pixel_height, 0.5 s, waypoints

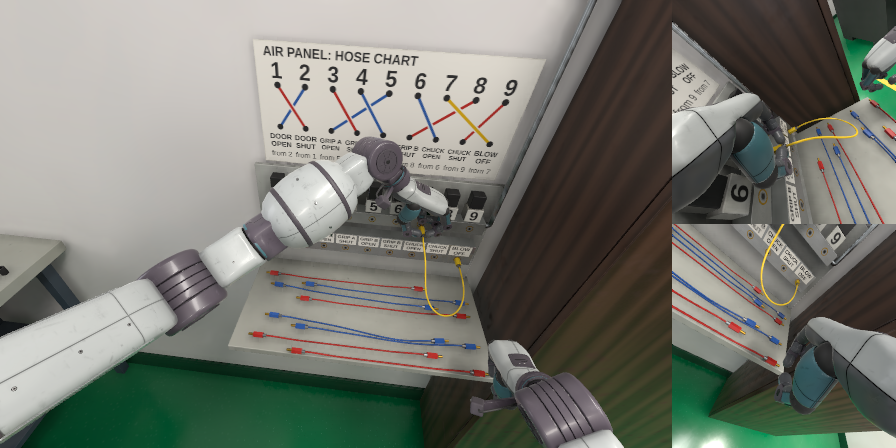R 369 658 297, 18 98 7, 22 -10 97, 3, tips 24 41 134, 27 75 136, 9 54 92. L 237 497 583, 12 99 9, -99 12 -2, 0, tips 24 -45 133, 27 -72 135, 8 -56 79. Base. Camera 708, 3 63 78, 100 -4 0

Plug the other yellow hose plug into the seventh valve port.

R495382050t500500500i500500500m500500500 L420233211500500500500t500497499i501504497m500500501 B500500500
